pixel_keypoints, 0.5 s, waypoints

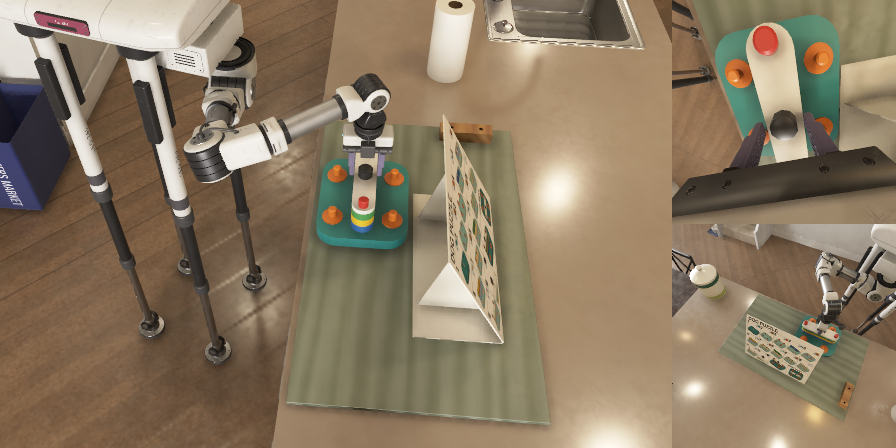R 70 -129 1548, -2 65 76, 100 4 -1, 54. Base. Camera 1226, 1 -65 -76

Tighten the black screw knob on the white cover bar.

R531360501515426491541409509 B500500500
